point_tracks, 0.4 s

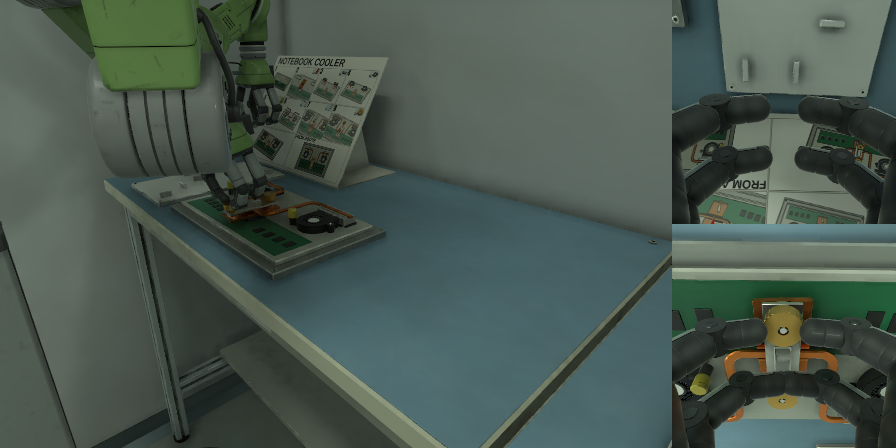R -158 -36 717, 15 86 49, -68 -27 68, 18, tips 20 -17 130, 18 17 131, -18 5 129, -18 -5 129. L -183 -231 1016, 1 92 39, -66 -28 69, 15, tips 18 15 130, 18 -16 131, -18 -15 130, -18 15 130. Base. Camera 283, -1 -92 -39
0: (220.4, 132.3, 0.658)
1: (246.5, 204.2, 0.704)
2: (234.5, 198.9, 0.730)
3: (0.020, -0.017, 0.130)
4: (0.018, 0.017, 0.131)
5: (-0.018, 0.005, 0.129)
6: (-0.018, -0.005, 0.129)
10: (253.4, 71.8, 0.970)
11: (253.8, 124.5, 1.028)
12: (261.8, 126.4, 1.004)
13: (0.018, 0.015, 0.130)
14: (0.018, -0.016, 0.131)
15: (-0.018, -0.015, 0.130)
16: (-0.018, 0.015, 0.130)
base: (0.000, 0.000, 0.000)

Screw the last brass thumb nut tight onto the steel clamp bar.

0: (221.3, 134.7, 0.652)
1: (238.9, 209.3, 0.693)
2: (244.3, 203.4, 0.713)
3: (0.018, 0.000, 0.120)
4: (0.017, -0.007, 0.116)
5: (-0.018, -0.016, 0.114)
6: (-0.018, 0.016, 0.114)
10: (253.3, 71.7, 0.969)
11: (253.7, 124.4, 1.028)
12: (261.7, 126.3, 1.004)
